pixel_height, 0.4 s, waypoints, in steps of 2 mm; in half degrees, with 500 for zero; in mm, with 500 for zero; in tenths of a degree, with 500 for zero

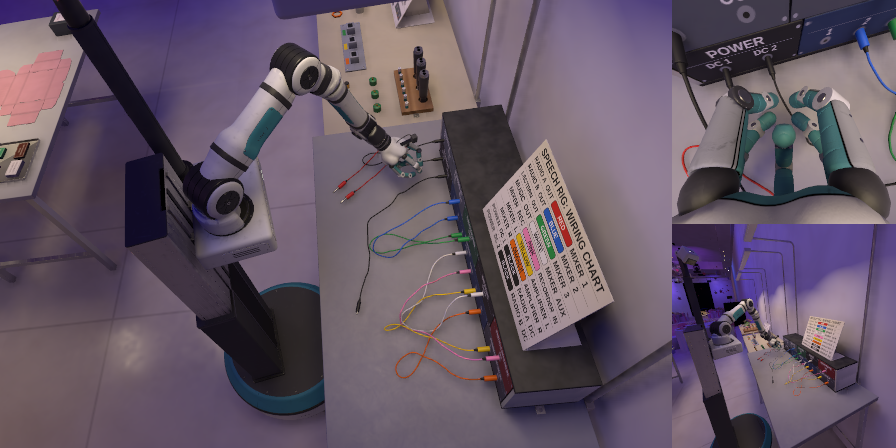R 108 1275 1012, 63 76 -14, -73 53 -43, 26, tips 0 -24 147, 23 -8 147, 10 15 146, 12 -17 93, -17 -6 147. Base. Camera 2225, -11 84 53, 99 13 0

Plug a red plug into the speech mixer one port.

R402167477503557506499t500500500i500500500m500500501r500500500l500500500
